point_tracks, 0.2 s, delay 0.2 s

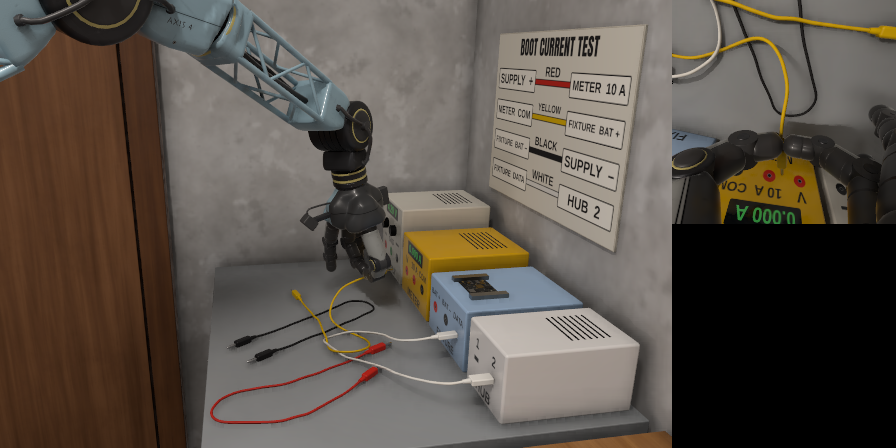R 57 91 1066, 18 91 38, -43 -28 86, 0, tips 0 -13 159, 30 95 176, 0 9 160, -30 94 177. Camera 1261, 0 -96 -28
0: (355.3, 212.9, 1.020)
1: (368.7, 275.1, 1.057)
2: (363.5, 271.3, 1.074)
3: (0.000, -0.013, 0.159)
4: (0.030, 0.095, 0.176)
5: (0.000, 0.009, 0.160)
6: (-0.030, 0.094, 0.177)

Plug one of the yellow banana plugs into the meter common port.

0: (366.7, 225.9, 1.001)
1: (378.7, 291.2, 1.029)
2: (375.7, 286.8, 1.048)
3: (0.000, -0.004, 0.152)
4: (0.030, 0.094, 0.176)
5: (0.000, -0.005, 0.151)
